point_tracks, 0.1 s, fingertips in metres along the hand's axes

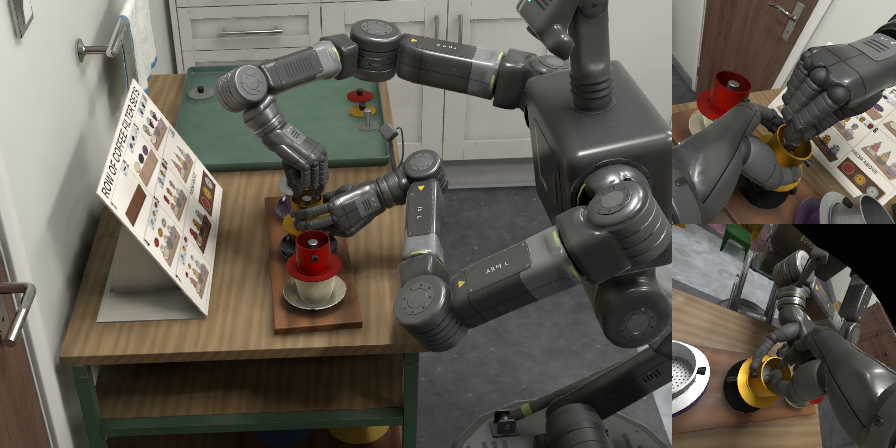R -52 -58 1789, 2 84 54, 95 16 -28, 8, tips 15 31 125, 15 63 126, 6 43 75, -10 40 66, -21 39 59. L -51 -26 1808, -79 11 61, 49 -49 72, 50, tips 15 -13 124, 24 -78 126, 6 -79 125, -10 -43 56, -22 -42 51. Base. Camera 1099, -2 -83 -56
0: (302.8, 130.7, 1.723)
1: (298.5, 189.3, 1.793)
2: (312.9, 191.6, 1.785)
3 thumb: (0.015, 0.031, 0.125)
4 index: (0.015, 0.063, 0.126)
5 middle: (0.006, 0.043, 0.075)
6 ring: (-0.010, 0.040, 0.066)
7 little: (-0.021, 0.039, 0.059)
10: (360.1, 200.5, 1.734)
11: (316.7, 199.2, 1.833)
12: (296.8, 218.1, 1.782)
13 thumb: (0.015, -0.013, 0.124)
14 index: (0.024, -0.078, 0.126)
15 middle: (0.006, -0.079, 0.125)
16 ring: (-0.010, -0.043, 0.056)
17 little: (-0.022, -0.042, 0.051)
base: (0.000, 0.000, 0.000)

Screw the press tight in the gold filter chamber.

0: (302.9, 135.4, 1.728)
1: (298.3, 193.5, 1.797)
2: (313.0, 195.4, 1.791)
5 middle: (0.006, 0.043, 0.074)
10: (360.0, 200.7, 1.735)
11: (314.6, 201.4, 1.828)
12: (298.8, 216.3, 1.788)
13 thumb: (0.016, -0.043, 0.118)
14 index: (0.022, -0.064, 0.123)
15 middle: (0.006, -0.065, 0.122)
16 ring: (-0.011, -0.042, 0.056)
17 little: (-0.021, -0.042, 0.052)
